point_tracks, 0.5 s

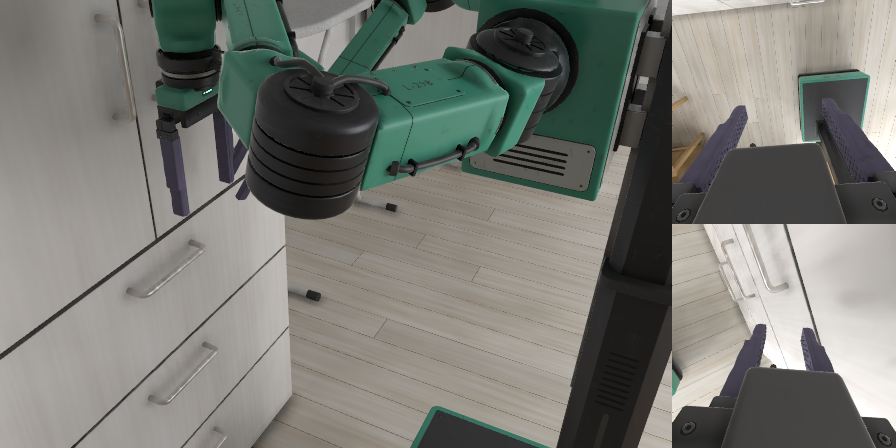R -169 -70 1153, -47 68 56, -54 -72 43, 37. L -160 -43 826, 0 85 53, 46 -47 75, 80. Camera 1369, 0 -85 -53
0: (264.7, 128.3, 1.087)
1: (243.3, 193.9, 1.141)
2: (227.3, 170.5, 1.166)
10: (192.5, 93.6, 0.762)
11: (227.2, 170.3, 0.863)
12: (177.2, 205.8, 0.788)

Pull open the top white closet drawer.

0: (244.3, 193.4, 1.095)
1: (213.8, 252.0, 1.143)
2: (194.5, 233.0, 1.145)
10: (192.6, 93.8, 0.762)
11: (227.3, 170.4, 0.863)
12: (177.2, 206.0, 0.788)
